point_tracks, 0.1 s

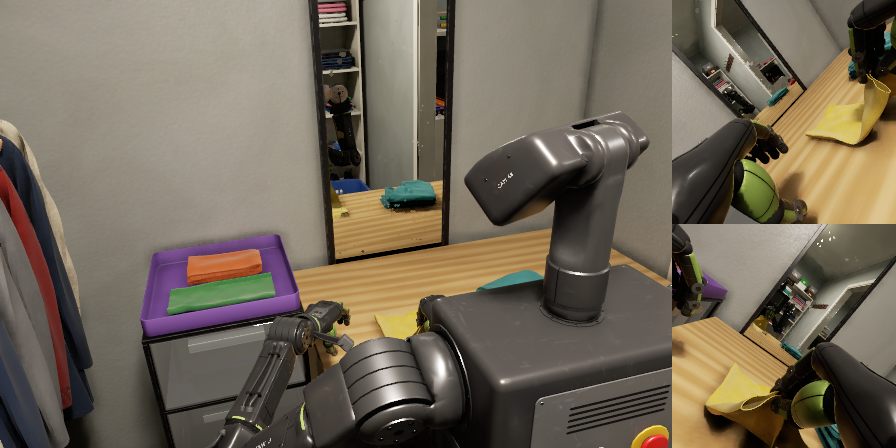R 198 227 1146, -7 49 87, -19 -86 47, 0, tips 15 39 125, 23 51 126, 4 49 126, -13 47 121, -27 49 109. L 7 250 1147, 24 63 74, -31 77 -55, 60, tips 15 -9 125, 21 -84 125, 4 -84 125, -12 -85 122, -27 -87 110. Base. Camera 1580, -6 -92 -40
0: (436.3, 305.8, 1.042)
1: (424.6, 328.7, 1.142)
2: (422.2, 320.2, 1.151)
3: (0.015, 0.039, 0.125)
4: (0.023, 0.051, 0.126)
5: (0.004, 0.049, 0.126)
6: (-0.013, 0.047, 0.121)
7: (-0.027, 0.049, 0.109)
10: (324.5, 307.6, 1.058)
11: (332.4, 350.8, 1.125)
12: (343.4, 318.9, 1.169)
13: (0.015, -0.009, 0.125)
14: (0.021, -0.084, 0.125)
15: (0.004, -0.084, 0.125)
16: (-0.012, -0.085, 0.122)
17: (-0.027, -0.087, 0.110)
base: (0.000, 0.000, 0.000)

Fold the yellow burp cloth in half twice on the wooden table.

0: (431.8, 292.8, 1.061)
1: (422.2, 321.3, 1.153)
2: (419.7, 313.2, 1.164)
3: (0.017, 0.059, 0.117)
4: (0.020, 0.040, 0.121)
5: (0.005, 0.043, 0.123)
10: (324.4, 307.6, 1.058)
11: (332.4, 350.8, 1.125)
12: (343.4, 319.0, 1.169)
15: (0.004, -0.085, 0.125)
